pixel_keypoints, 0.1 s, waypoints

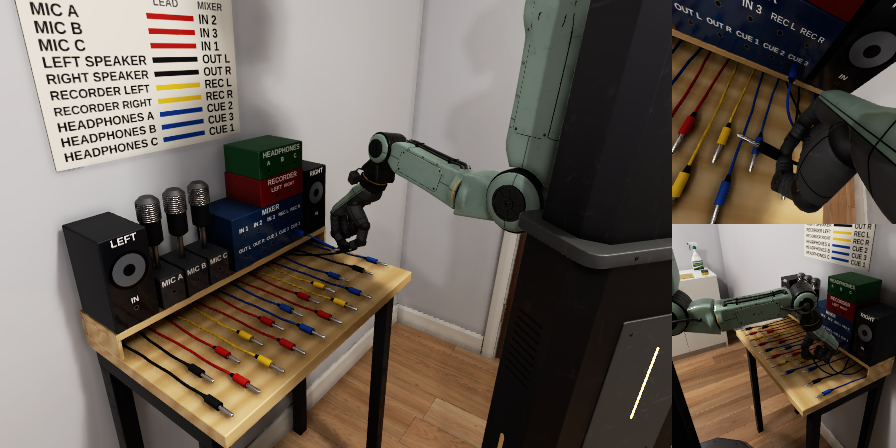R 35 62 1045, 6 99 10, -64 -4 77, 0, tips 22 45 128, 25 64 131, 8 54 78, -14 51 70. Base. Camera 539, 2 -92 -39

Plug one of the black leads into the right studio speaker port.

R511460510513534504509533506t501510495i502492495m500500499r500500499 B501500500
